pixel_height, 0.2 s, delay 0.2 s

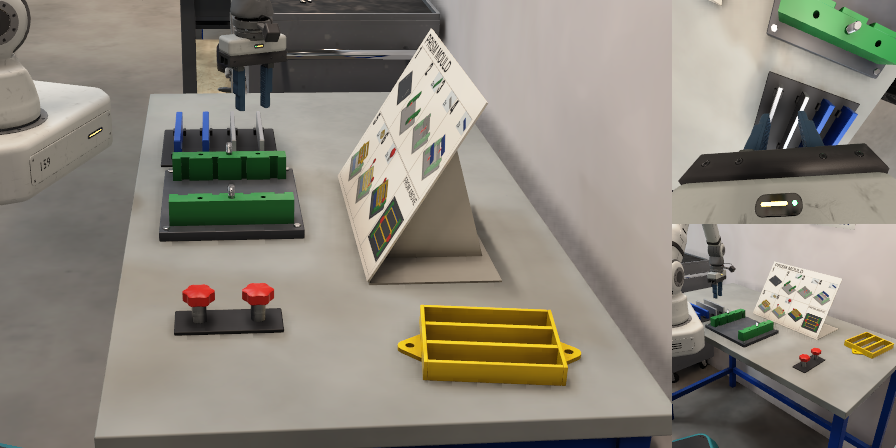R -135 587 1925, -1 100 -2, -86 -1 -51, 39. Base. Camera 693, 1 39 92, 100 -2 0

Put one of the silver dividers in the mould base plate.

R259094103500548500497
